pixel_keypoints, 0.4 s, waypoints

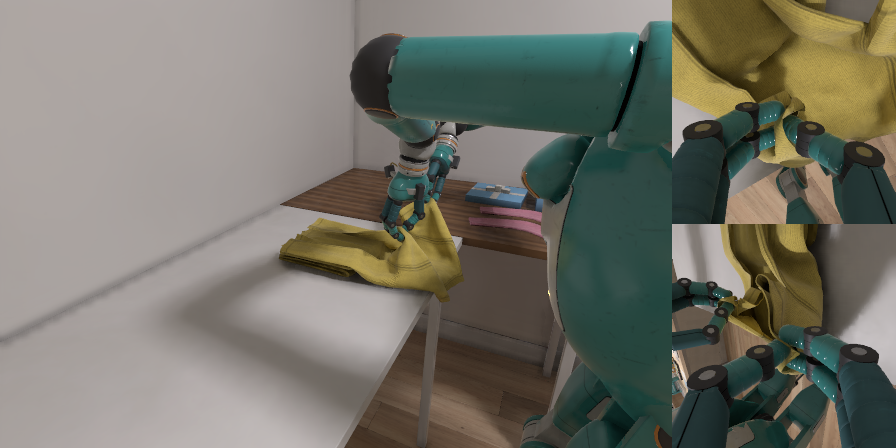R 225 -61 1001, -37 89 -28, 30 40 87, 0, tips 0 -3 142, 12 4 145, -12 7 146. L 143 18 890, -7 85 52, 90 -17 40, 0, tips 0 5 142, 12 -8 144, -12 -8 145. Base. Camera 1229, -1 -93 -37

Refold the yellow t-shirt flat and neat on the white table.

R603401500t500515492i500488494m500485492 L571435487567508490559511490t500486492i500512494m500512494 B500500500
